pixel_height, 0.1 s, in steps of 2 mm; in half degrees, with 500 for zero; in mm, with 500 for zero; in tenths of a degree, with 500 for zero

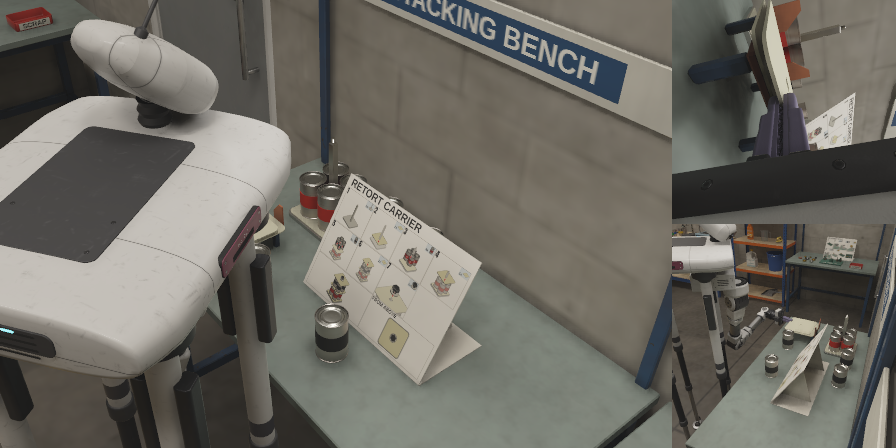R -357 1158 1516, 89 0 46, 0 -100 0, 2. Base. Camera 2040, 0 60 80, 100 0 0

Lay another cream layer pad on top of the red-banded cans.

R191220459500503500498 B500500500
